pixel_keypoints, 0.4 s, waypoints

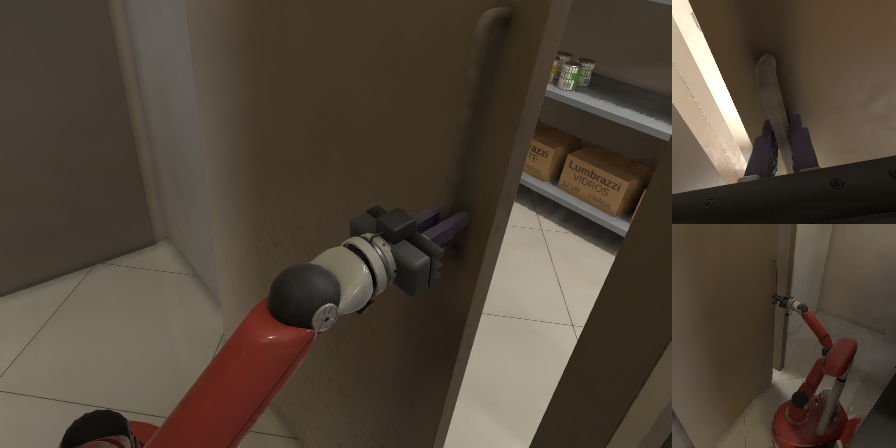R 144 -9 641, 79 -39 46, -61 -47 64, 14. Camera 1363, 4 -82 -57

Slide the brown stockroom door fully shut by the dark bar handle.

R599618397682551408667537397
